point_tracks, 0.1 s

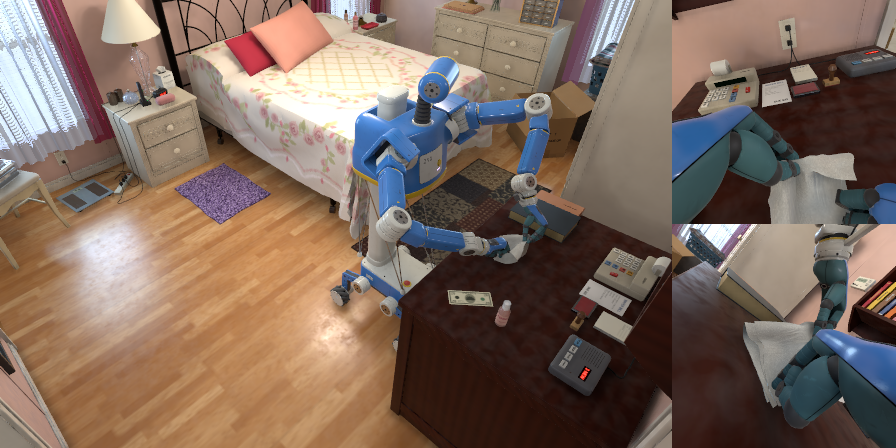R 658 128 1780, 44 60 67, 86 -50 -11, 0, tips 21 44 80, 17 47 124, 6 44 75. L 748 61 1729, -31 90 31, -85 -40 33, 0, tips 15 -36 125, 22 -49 125, 4 -51 125. Base. Camera 2121, -2 -75 -66
0: (493.3, 237.8, 1.699)
1: (497.1, 256.2, 1.781)
2: (501.6, 253.7, 1.779)
3: (0.021, 0.044, 0.080)
4: (0.017, 0.047, 0.124)
5: (0.006, 0.044, 0.075)
10: (541.3, 210.7, 1.692)
11: (524.9, 237.7, 1.732)
12: (530.0, 239.8, 1.726)
13: (0.015, -0.036, 0.125)
14: (0.022, -0.049, 0.125)
15: (0.004, -0.051, 0.125)
base: (0.000, 0.000, 0.000)

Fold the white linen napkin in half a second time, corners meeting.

0: (493.4, 238.0, 1.699)
1: (497.1, 256.4, 1.781)
2: (501.6, 253.9, 1.779)
3: (0.022, 0.044, 0.081)
4: (0.017, 0.045, 0.123)
10: (540.9, 210.2, 1.695)
11: (524.8, 237.5, 1.731)
12: (530.0, 239.6, 1.724)
13: (0.016, -0.054, 0.118)
14: (0.019, -0.037, 0.120)
15: (0.005, -0.046, 0.122)
